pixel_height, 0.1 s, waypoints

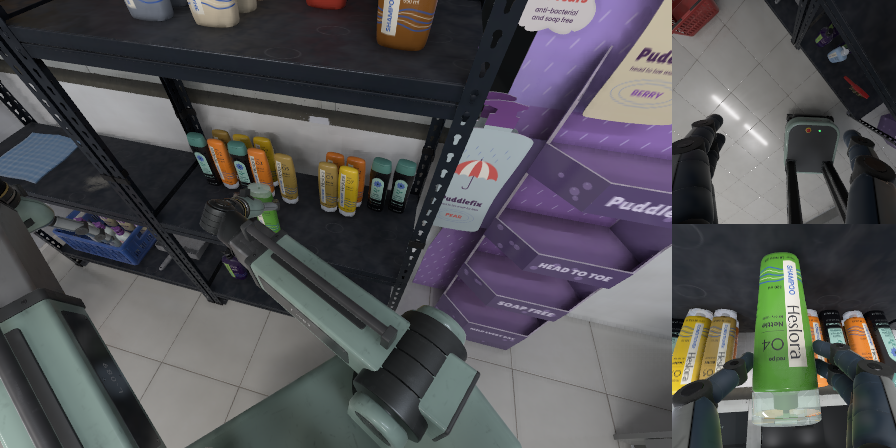R -213 650 575, 13 64 75, -98 0 18, 60, tips 0 -39 145, 12 38 146, -12 37 146. L -548 521 321, 0 100 0, 87 0 50, 126, tips 0 75 145, 12 -74 147, -12 -74 147. Camera 823, 0 80 60, 100 0 0

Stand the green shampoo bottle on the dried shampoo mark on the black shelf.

R269204159500500500486t500508499i500493499m500492499 L064252301
